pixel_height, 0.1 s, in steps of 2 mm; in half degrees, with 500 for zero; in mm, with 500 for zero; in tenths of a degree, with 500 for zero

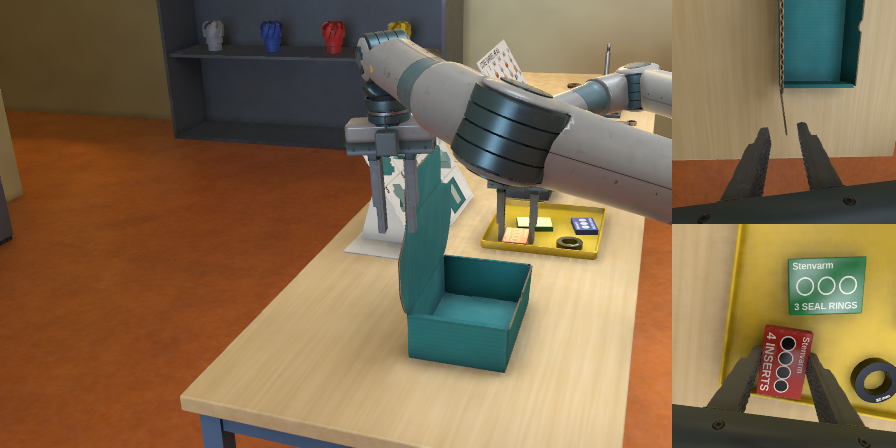R 371 714 1611, 0 100 0, 95 0 -32, 55. L 72 465 1117, 5 100 -2, 97 -5 -23, 35. Base. Camera 1511, -2 38 92, 100 5 0

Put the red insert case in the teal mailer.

R516231402500500500492 L396223523 B500500500
